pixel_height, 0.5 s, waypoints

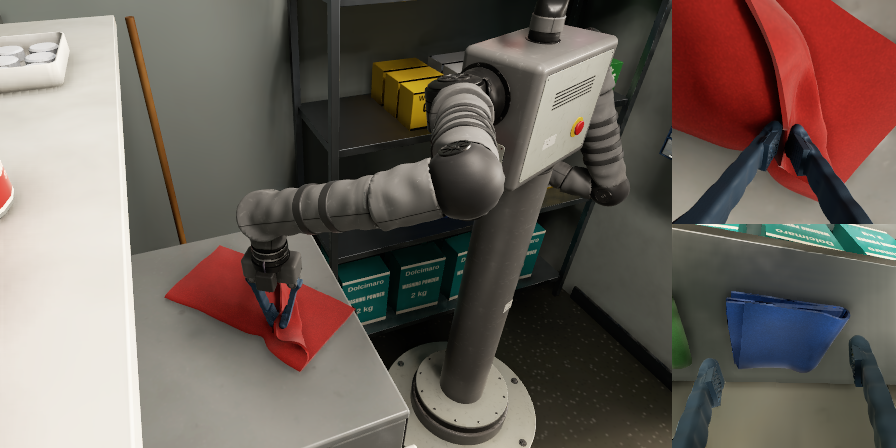R 414 895 1415, -31 88 36, -76 0 -65, 124. L -109 710 645, 2 100 0, 98 -2 -22, 4. Camera 1037, 0 60 80, 100 0 0

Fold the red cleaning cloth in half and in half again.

L290305356492467499496
